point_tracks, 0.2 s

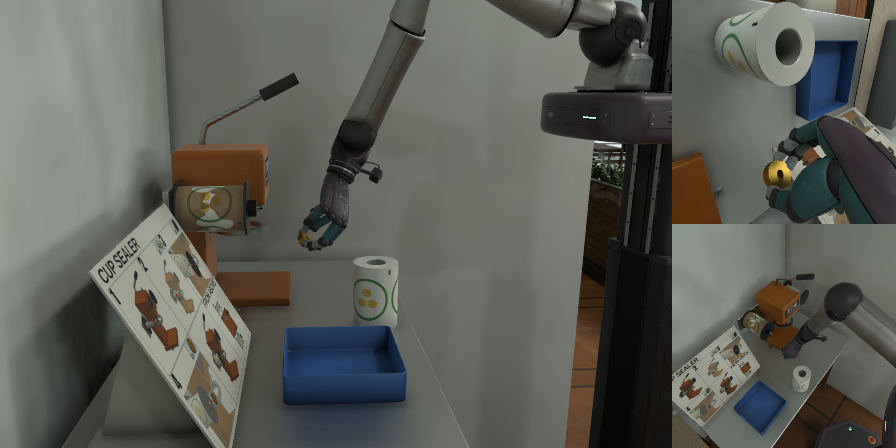R -57 27 1250, -72 63 28, 34 67 -66, 24, tips 15 26 124, 24 66 125, 6 65 124, -10 43 56, -22 42 51. Base. Camera 476, 0 -97 -22
0: (349.7, 198.5, 1.217)
1: (303.7, 229.0, 1.264)
2: (310.4, 243.9, 1.235)
3: (0.015, 0.026, 0.124)
4: (0.024, 0.066, 0.125)
5: (0.006, 0.065, 0.124)
6: (-0.010, 0.043, 0.056)
7: (-0.022, 0.042, 0.051)
base: (0.000, 0.000, 0.000)

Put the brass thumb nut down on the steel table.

0: (342.6, 204.9, 1.221)
1: (310.9, 248.0, 1.271)
2: (314.4, 255.7, 1.247)
3: (0.016, 0.041, 0.120)
4: (0.022, 0.056, 0.122)
5: (0.006, 0.060, 0.122)
7: (-0.021, 0.041, 0.051)
